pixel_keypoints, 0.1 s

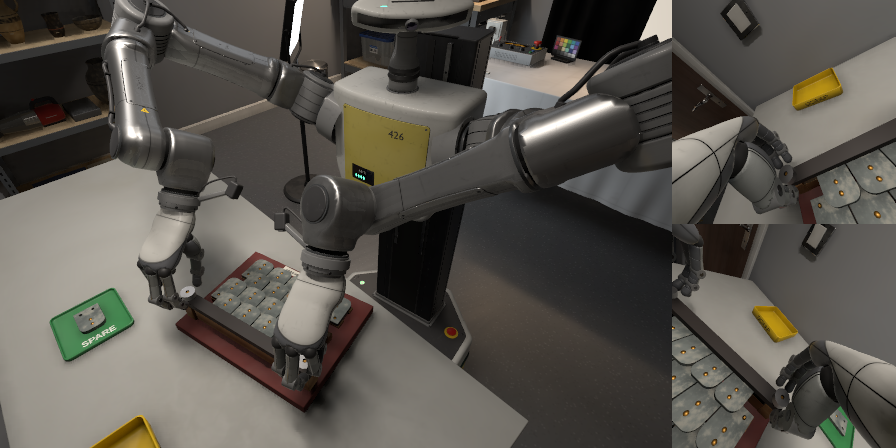R -258 116 667, 5 76 64, -39 61 -69, 33, tips 15 26 134, 26 75 135, 7 75 136, -11 43 71. L -46 197 557, 5 77 64, 39 -61 69, 32, tips 15 -26 134, 26 -75 135, 6 -75 135, -11 -43 71. Base. Camera 589, -4 -77 -64

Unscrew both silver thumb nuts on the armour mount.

R330522496367583494337612502t500500500i500500500m500500500r500500500 L460623497481682491455718506t500501500i500500500m500500500r500500500 B500500500
